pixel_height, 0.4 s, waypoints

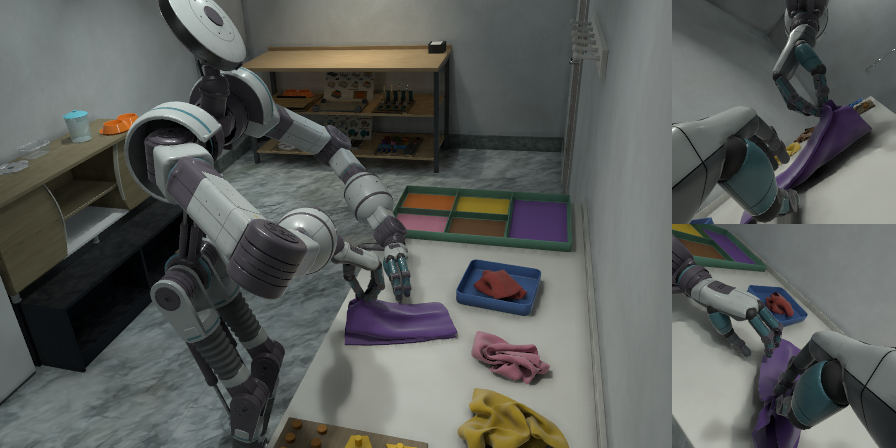R 7 918 1387, 0 100 0, 100 0 4, 0, tips 23 52 151, 31 70 154, 6 66 152. L 111 979 1468, 9 68 -72, -7 73 68, 39, tips 21 -28 153, 30 -88 154, 6 -88 154. Base. Camera 1024, -3 45 89, 100 7 0

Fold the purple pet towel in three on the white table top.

R363292107t503525489i498479491m501495498 L397293043500500500501t500500500i500500500m500500500
